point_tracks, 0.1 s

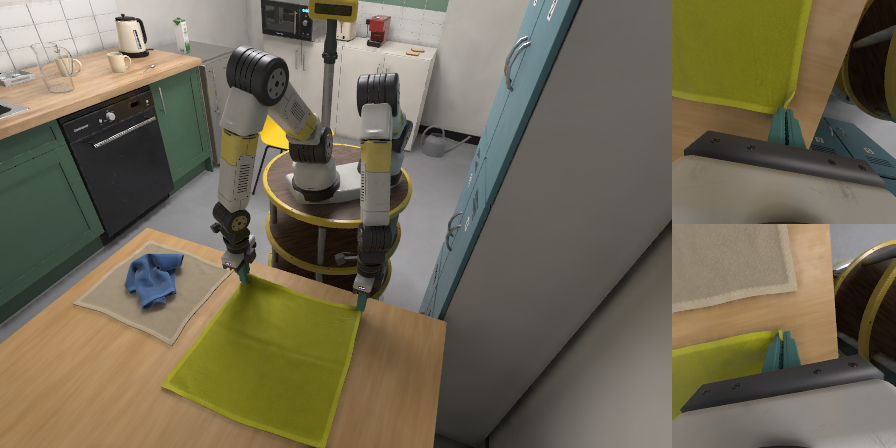R -283 165 1096, -5 71 70, 33 -65 69, 3. L 75 241 1047, -8 80 59, 32 -54 78, 2. Camera 873, 8 -78 -62
0: (238.4, 250.6, 1.013)
1: (242.1, 278.8, 1.089)
2: (245.8, 273.3, 1.104)
10: (365.8, 275.3, 0.975)
11: (361.3, 301.4, 1.055)
12: (359.3, 306.8, 1.038)

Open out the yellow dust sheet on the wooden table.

0: (240.7, 251.0, 1.030)
1: (243.0, 280.4, 1.102)
2: (249.7, 270.2, 1.130)
10: (366.4, 275.6, 0.992)
11: (362.9, 297.9, 1.082)
12: (359.1, 308.2, 1.050)
